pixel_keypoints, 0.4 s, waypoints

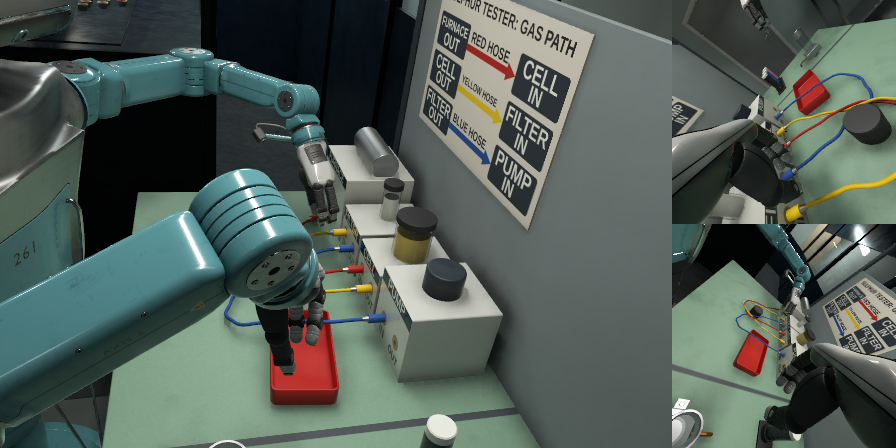R -42 126 572, 4 87 48, 24 -48 85, 30, tips 15 24 124, 21 69 125, 4 69 125. L -32 -20 1095, 6 85 52, -44 -44 78, 27, tips 15 -26 125, 21 -68 126, 4 -67 125. Base. Camera 656, 11 -85 -51

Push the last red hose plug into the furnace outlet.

R450532500451709496466657503t500500500i500501500m500501500 L469382605463449601482460613t500500500i500500500m500500500 B500500500
